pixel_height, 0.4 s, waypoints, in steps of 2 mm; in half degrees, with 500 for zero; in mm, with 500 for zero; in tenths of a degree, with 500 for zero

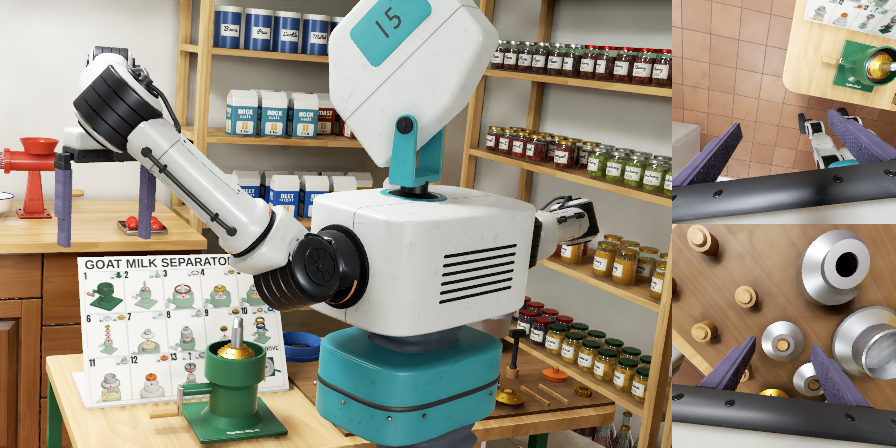R 225 670 1807, 0 100 0, 35 0 94, 82. L -336 322 1371, 0 100 0, 73 0 69, 128. Base. Camera 1530, 2 20 98, 100 -8 0

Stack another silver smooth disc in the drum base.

R413385415 L105234604 B500500500
